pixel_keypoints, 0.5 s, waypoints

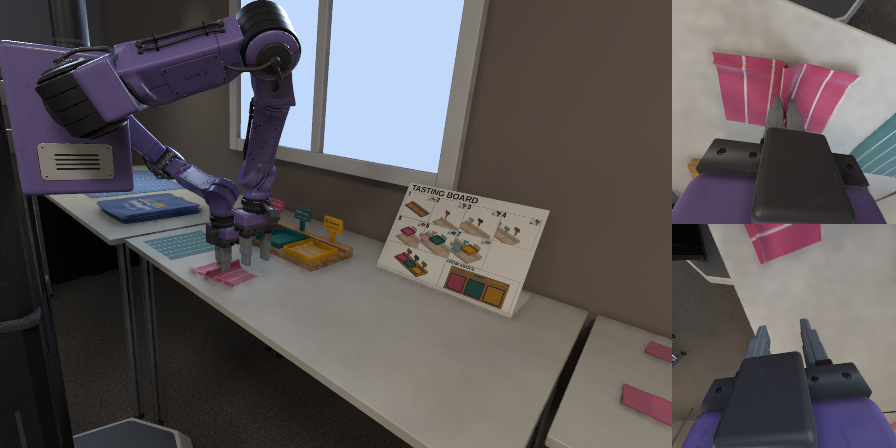R -201 83 929, -7 95 30, 67 -17 73, 45. L -324 120 1076, -7 95 29, -81 -23 54, 8. Base. Camera 473, 8 -95 -29

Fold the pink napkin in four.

R420480500 L387494496386551494390554498 B500500500
